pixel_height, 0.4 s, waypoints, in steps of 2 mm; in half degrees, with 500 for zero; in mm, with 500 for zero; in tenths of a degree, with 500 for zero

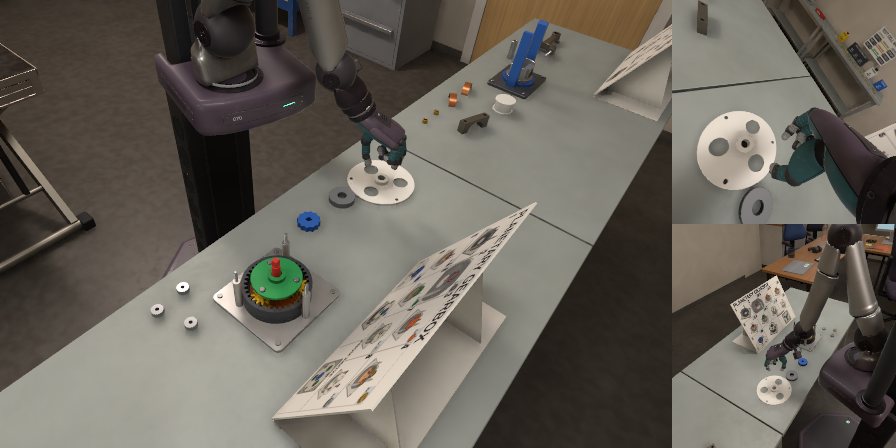R 142 643 829, -1 100 0, 99 0 -13, 26, tips 15 18 125, 15 75 125, 6 44 74, -10 40 66, -21 39 60. Base. Camera 1518, 5 71 70, 100 -7 0

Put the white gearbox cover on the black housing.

R382168412500477500500t500500500i500500500m500500499r500500499l500500500
